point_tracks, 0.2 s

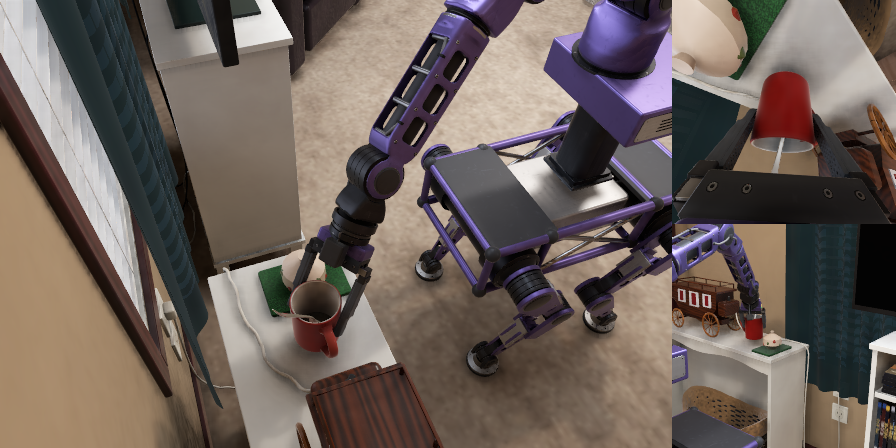R -31 141 849, -36 89 30, 81 45 -37, 78. Camera 825, 0 -64 -76
0: (343.0, 245.9, 0.814)
1: (291.1, 296.8, 0.868)
2: (340.8, 328.9, 0.831)

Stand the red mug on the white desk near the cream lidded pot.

0: (364.5, 241.7, 0.824)
1: (314.5, 293.9, 0.876)
2: (359.5, 322.1, 0.844)
